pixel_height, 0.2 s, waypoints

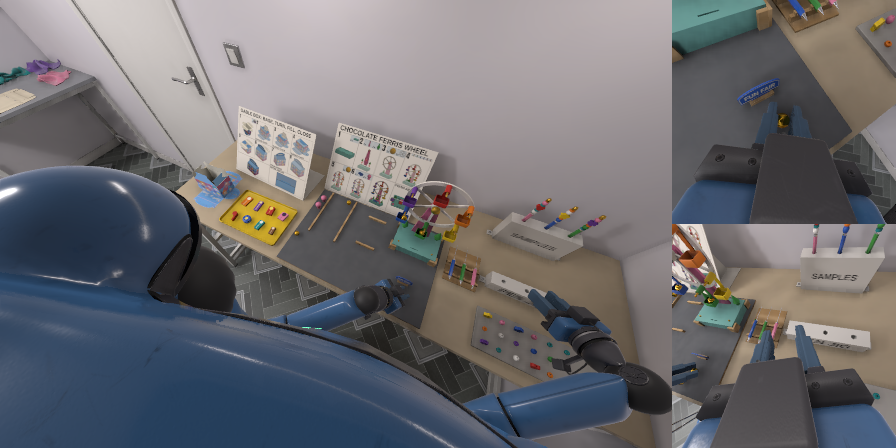R 550 605 163, 9 53 84, 99 0 -11, 33. L 232 789 225, 67 68 28, 39 -1 -92, 20. Base. Camera 823, 0 84 55, 100 0 0

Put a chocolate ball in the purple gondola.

L403291053500500500494 B500500500
